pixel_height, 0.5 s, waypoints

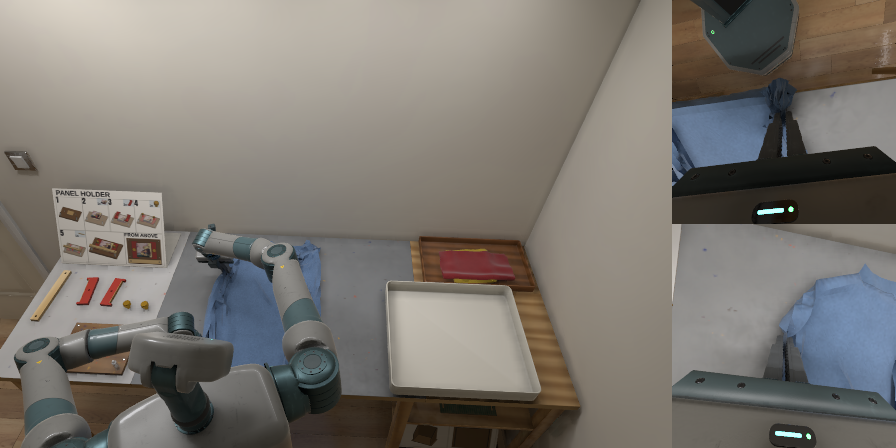R -408 1327 1085, 6 95 31, 100 -4 -6, 5. L -396 1326 662, 8 100 0, -100 8 5, 8. Base. Camera 1349, 1 70 71, 100 -2 0

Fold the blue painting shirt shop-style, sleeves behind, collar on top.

R226263058501498511498 L205368047500500512497 B500500500
